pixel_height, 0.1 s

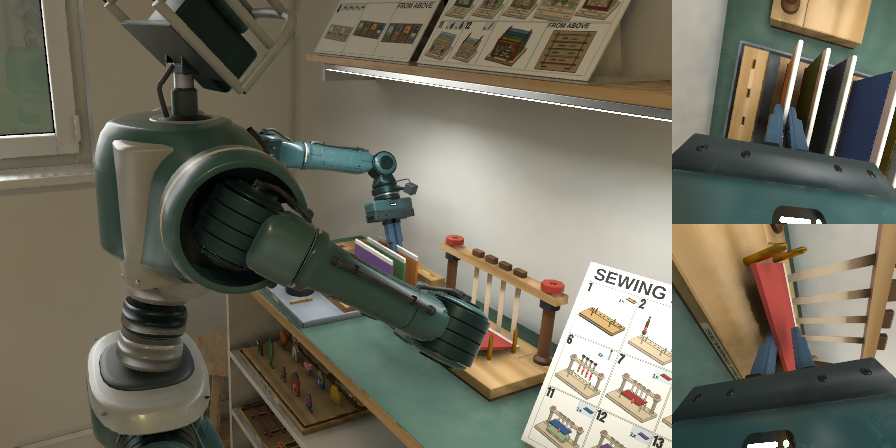R 246 557 1126, 79 45 41, 40 -89 22, 22. L 159 516 1455, 19 91 -38, -89 -1 -46, 5. Base. Camera 615, 1 30 95, 100 -2 0

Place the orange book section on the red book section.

R450328055494500511500 L395248099500500500495 B500500500
